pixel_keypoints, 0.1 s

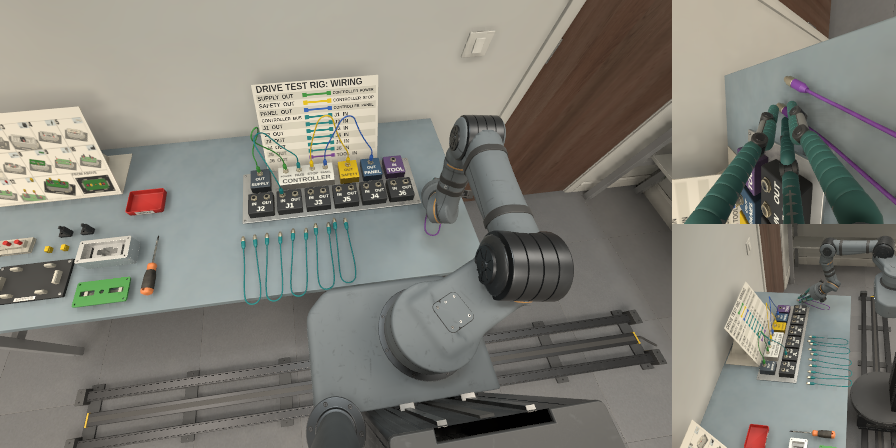R 355 -143 1081, 22 -35 91, 74 67 8, 17. Base. Head -8 62. Camera 908, 0 -47 -88

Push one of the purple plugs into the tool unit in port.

R601444467595434474600440473 E499500
